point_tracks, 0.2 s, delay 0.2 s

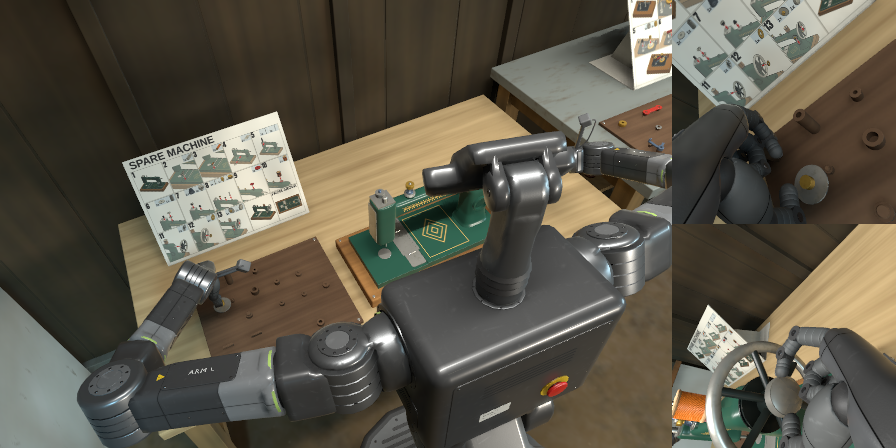R 411 -145 1216, -91 36 -22, -36 -42 83, 14, tips 4 27 107, 29 67 108, 6 45 70, -9 40 63, -21 40 56. L -290 169 1193, 8 66 75, 36 68 -64, 15, tips 17 -26 106, 17 -69 107, 6 -43 74, -10 -40 66, -21 -39 60. Base. Camera 1036, -8 -66 -75
0: (540.5, 148.8, 1.242)
1: (505.4, 166.7, 1.202)
2: (496.6, 162.3, 1.230)
3: (0.004, 0.027, 0.107)
4: (0.029, 0.067, 0.108)
5: (0.006, 0.045, 0.070)
6: (-0.009, 0.040, 0.063)
7: (-0.021, 0.040, 0.056)
10: (201.5, 262.9, 1.104)
11: (217.2, 298.1, 1.182)
12: (214.2, 286.9, 1.205)
13: (0.017, -0.026, 0.106)
14: (0.017, -0.069, 0.107)
15: (0.006, -0.043, 0.074)
16: (-0.010, -0.040, 0.066)
17: (-0.021, -0.039, 0.060)
base: (0.000, 0.000, 0.000)

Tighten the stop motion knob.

0: (540.4, 148.7, 1.242)
1: (503.7, 165.9, 1.207)
2: (497.8, 162.9, 1.226)
3: (0.017, 0.030, 0.104)
4: (0.020, 0.064, 0.105)
5: (0.006, 0.045, 0.069)
6: (-0.009, 0.040, 0.064)
10: (201.4, 262.9, 1.104)
11: (217.2, 298.1, 1.182)
12: (214.1, 287.0, 1.205)
16: (-0.010, -0.040, 0.065)
17: (-0.021, -0.039, 0.059)
